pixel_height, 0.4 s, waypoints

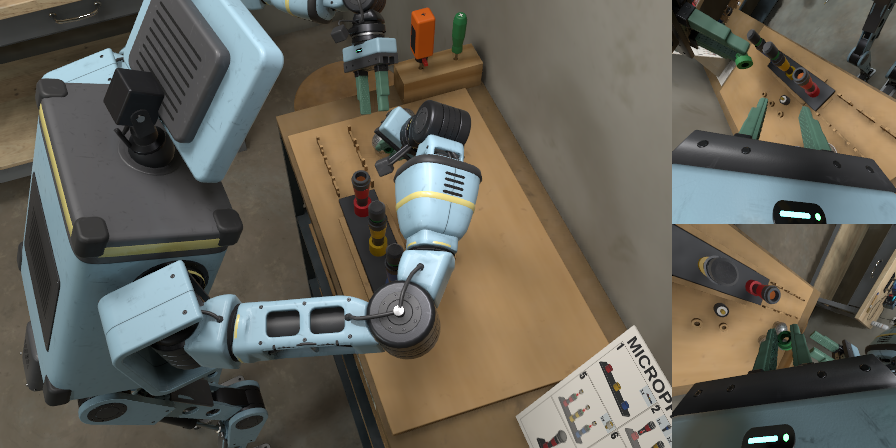R 28 1046 861, -38 80 46, -72 -57 39, 18. L 6 1068 988, 5 62 -79, -62 64 45, 45. Base. Camera 1291, -5 83 56, 100 6 0

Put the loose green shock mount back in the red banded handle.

R382143261524481482482 L371101260468498498500 B500500500
